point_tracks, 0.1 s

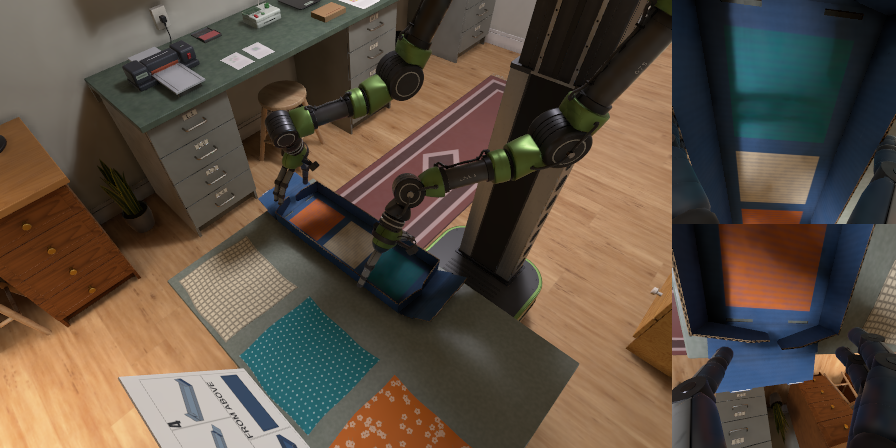R -133 -109 1245, -12 78 62, -52 48 -71, 120, tips 0 -67 146, 12 75 144, -12 66 147. L 135 104 1102, 5 64 76, -69 58 -44, 126, tips 0 103 127, 12 -104 127, -12 -104 127. Base. Camera 950, -7 -64 -77
0: (294.3, 153.5, 1.170)
1: (305.1, 178.7, 1.294)
2: (278.0, 197.7, 1.195)
3: (0.000, -0.067, 0.146)
4: (0.012, 0.075, 0.144)
5: (-0.012, 0.066, 0.147)
10: (386.5, 233.7, 1.010)
11: (367.1, 278.0, 1.070)
12: (400.9, 244.9, 1.134)
13: (0.000, 0.103, 0.127)
14: (0.012, -0.104, 0.127)
15: (-0.012, -0.104, 0.127)
base: (0.000, 0.000, 0.000)

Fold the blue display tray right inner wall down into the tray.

0: (288.9, 149.6, 1.175)
1: (298.0, 173.0, 1.305)
2: (276.0, 195.6, 1.196)
3: (0.000, -0.075, 0.146)
4: (0.012, 0.074, 0.146)
5: (-0.012, 0.074, 0.147)
10: (387.1, 235.0, 1.015)
11: (367.8, 279.2, 1.074)
12: (401.4, 246.1, 1.139)
13: (0.000, 0.097, 0.132)
14: (0.012, -0.100, 0.130)
15: (-0.012, -0.100, 0.130)
